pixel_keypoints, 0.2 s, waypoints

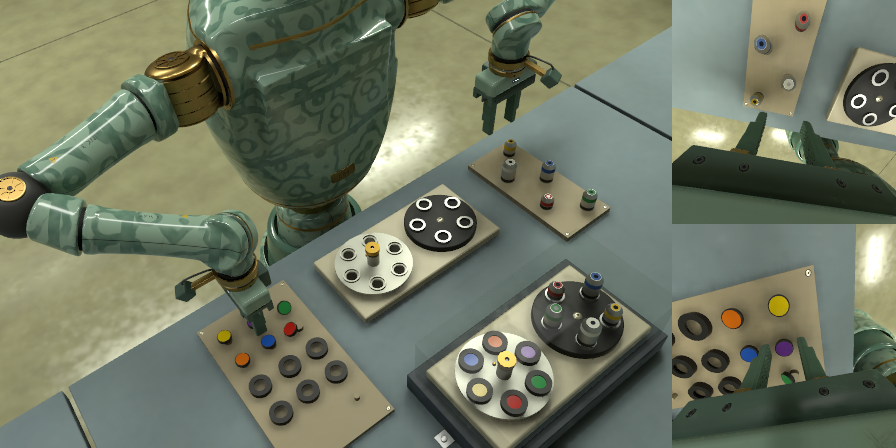R -142 162 1063, 9 67 74, -58 -57 58, 37. L 312 -197 1193, 8 66 74, -81 48 -34, 47. Camera 1764, -8 -67 -74

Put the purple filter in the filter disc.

R402575500425653502409624499 L669266500
